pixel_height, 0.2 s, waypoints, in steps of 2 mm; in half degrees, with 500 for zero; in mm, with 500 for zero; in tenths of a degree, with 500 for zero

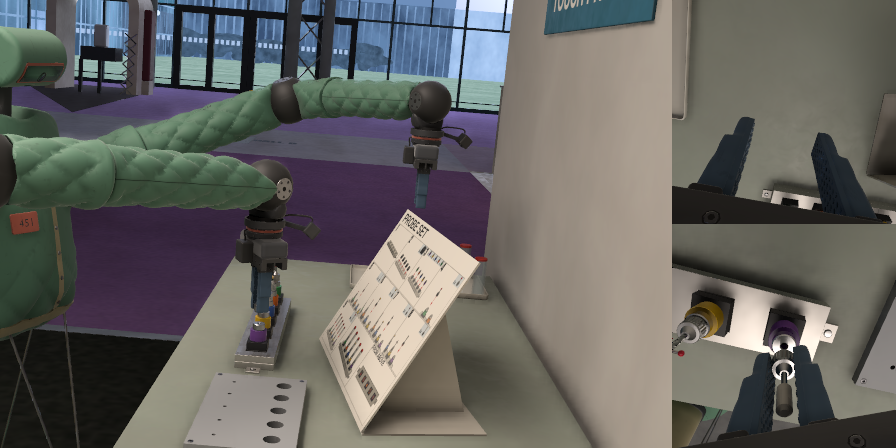R -98 430 1469, 0 100 0, 43 0 -90, 16. L 202 283 1834, 0 100 0, -4 0 -100, 46. Base. Camera 1375, 1 19 98, 100 -8 0

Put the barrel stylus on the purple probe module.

R259308468500499500484 L419200546
